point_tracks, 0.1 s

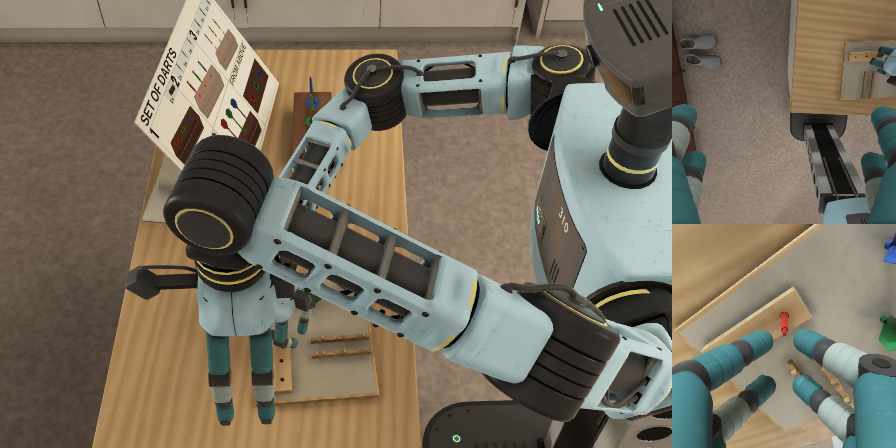R -79 172 1305, 9 66 75, 48 -68 55, 13, tips 18 -15 131, 19 14 131, -19 14 131, -19 -14 131. L -84 118 768, 1 63 78, -3 -78 63, 112, tips 19 66 131, 19 -66 131, -19 -66 131, -19 66 131. Base. Camera 1194, -1 -63 -78
0: (276.0, 284.8, 1.216)
1: (281.2, 337.0, 1.296)
2: (291.6, 321.6, 1.314)
3: (0.018, -0.015, 0.131)
4: (0.019, 0.014, 0.131)
5: (-0.019, 0.014, 0.131)
6: (-0.019, -0.014, 0.131)
10: (233.8, 273.0, 0.675)
11: (250.1, 289.2, 0.810)
12: (244.5, 409.9, 0.726)
13: (0.019, 0.066, 0.131)
14: (0.019, -0.066, 0.131)
15: (-0.019, -0.066, 0.131)
16: (-0.019, 0.066, 0.131)
base: (0.000, 0.000, 0.000)

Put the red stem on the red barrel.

0: (277.6, 291.7, 1.231)
1: (282.7, 342.8, 1.312)
2: (292.9, 327.7, 1.329)
3: (0.018, -0.014, 0.131)
